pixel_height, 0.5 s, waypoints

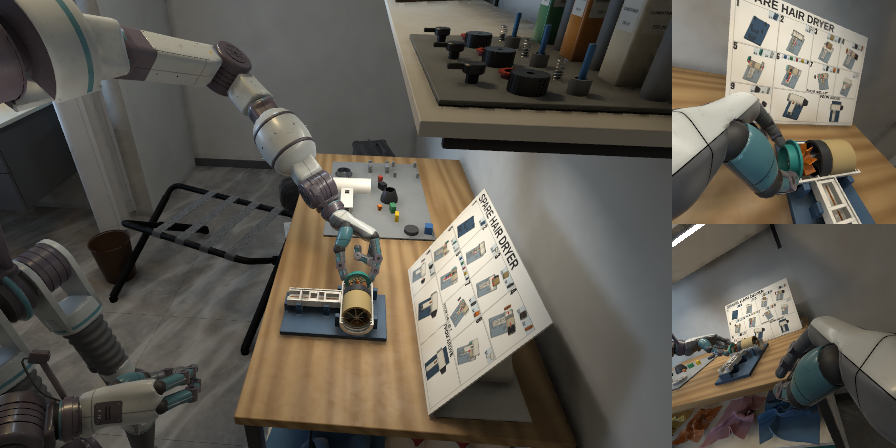R -272 661 481, 40 50 77, 92 -25 -32, 6, tips 22 45 153, 30 71 155, 6 71 154. L 66 665 777, -4 67 -74, -100 0 6, 27, tips 21 -24 153, 22 -89 155, 9 -55 79. Base. Camera 728, 1 56 83, 100 -2 0

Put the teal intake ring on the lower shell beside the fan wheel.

R182374067500499499501t500501499i500500500m500500500 L357273063501500500501t500501500i500498500m500500500 B500500500
